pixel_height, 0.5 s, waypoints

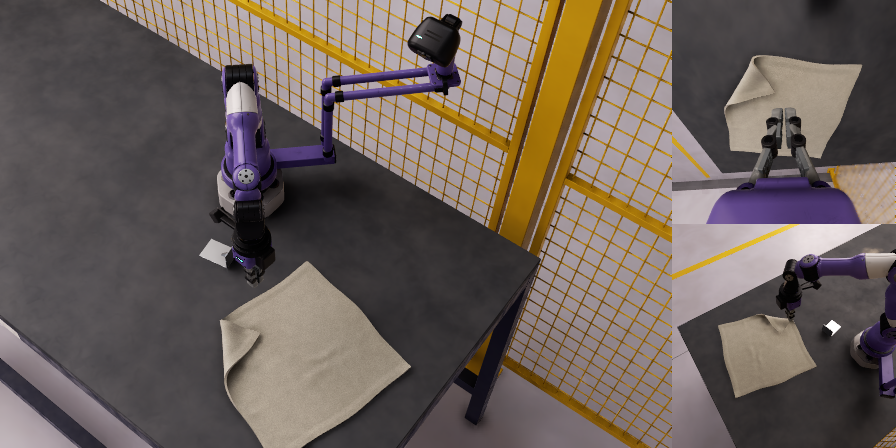R -124 1382 895, 0 100 0, 66 0 75, 2. Camera 1537, 2 80 60, 100 -2 0

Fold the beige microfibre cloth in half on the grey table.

R248321063498554502551
